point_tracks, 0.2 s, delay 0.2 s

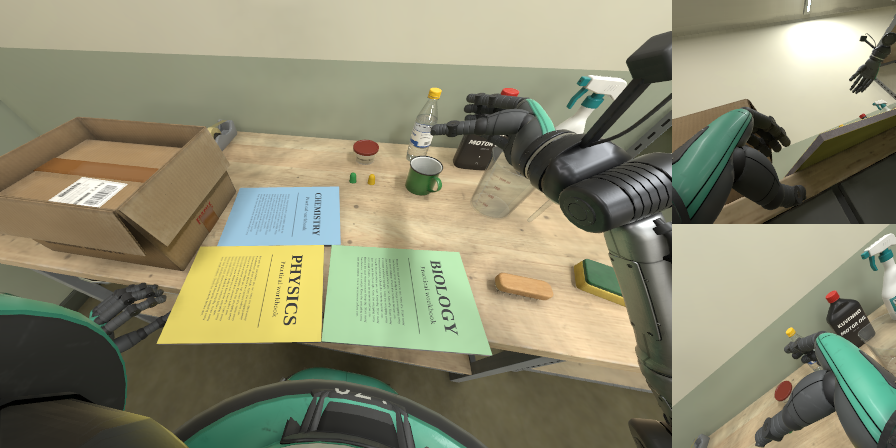R 193 -173 356, -69 -38 61, 69 -58 42, 96, tips 15 -12 123, 21 106 124, 4 106 125, -13 107 122, -28 104 102. L -343 162 443, 69 -41 60, -13 74 66, 51, tips 15 -8 125, 21 -74 125, 4 -74 125, -13 -75 122, -28 -77 109. Camera 454, -1 -64 -77
0: (554.1, 122.3, 0.283)
1: (438.6, 129.0, 0.332)
2: (472.5, 101.2, 0.381)
3: (0.015, -0.012, 0.123)
4: (0.021, 0.106, 0.124)
5: (0.004, 0.106, 0.125)
6: (-0.013, 0.107, 0.122)
7: (-0.028, 0.104, 0.102)
10: (77.8, 350.8, 0.371)
11: (167.8, 313.7, 0.466)
12: (154.0, 295.7, 0.419)
13: (0.015, -0.008, 0.125)
14: (0.021, -0.074, 0.125)
15: (0.004, -0.074, 0.125)
16: (-0.013, -0.075, 0.122)
17: (-0.028, -0.077, 0.109)

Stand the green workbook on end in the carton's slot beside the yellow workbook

0: (554.3, 122.4, 0.283)
1: (438.8, 129.0, 0.332)
2: (472.7, 101.2, 0.381)
10: (108.8, 347.0, 0.379)
11: (188.9, 308.2, 0.465)
12: (182.6, 297.5, 0.438)
13: (0.016, -0.035, 0.121)
14: (0.021, -0.062, 0.123)
15: (0.004, -0.068, 0.124)
17: (-0.027, -0.077, 0.109)
